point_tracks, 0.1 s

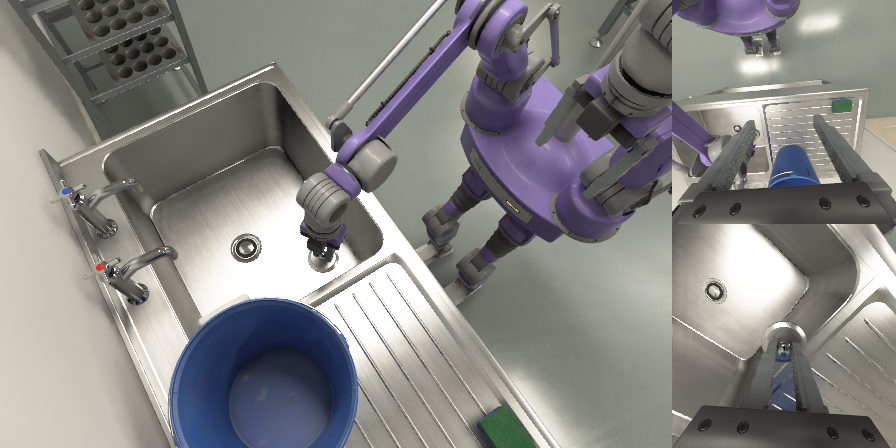R -27 63 1001, -3 43 90, 91 38 -15, 19. L 301 -79 609, -2 40 92, 53 78 -33, 80. Camera 1901, 2 -40 -92
0: (322.4, 229.0, 0.893)
1: (313.9, 249.4, 1.004)
2: (330.6, 256.5, 0.998)
10: (621.2, 102.4, 0.499)
11: (595.8, 190.7, 0.593)
12: (541.8, 133.7, 0.626)

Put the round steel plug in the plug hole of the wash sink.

0: (304.6, 221.2, 0.928)
1: (302.2, 243.4, 1.038)
2: (310.4, 246.9, 1.035)
10: (621.0, 102.4, 0.500)
11: (595.8, 190.8, 0.593)
12: (541.7, 133.7, 0.626)
